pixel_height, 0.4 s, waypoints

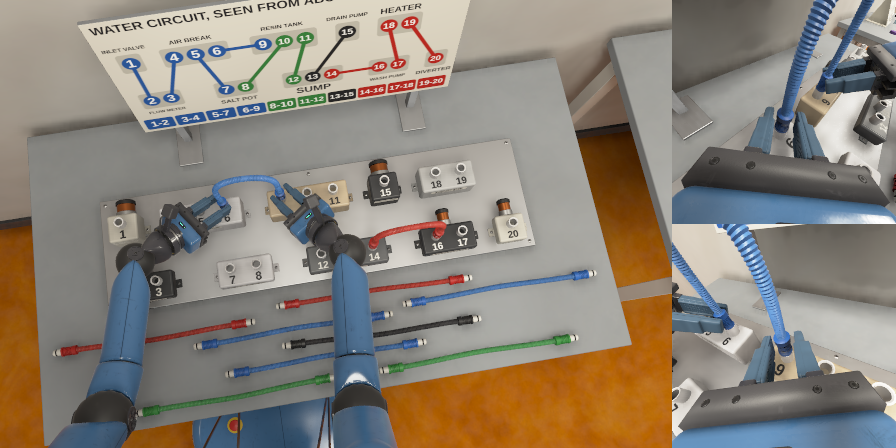R -113 1242 330, -63 43 64, 71 0 70, 29. L -254 1243 309, 65 42 63, 70 0 -72, 29. Base. Camera 1361, 0 98 21, 100 0 0

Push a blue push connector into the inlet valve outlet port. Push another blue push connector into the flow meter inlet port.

R296213127500492487500 L206223125495507512500 B500500500
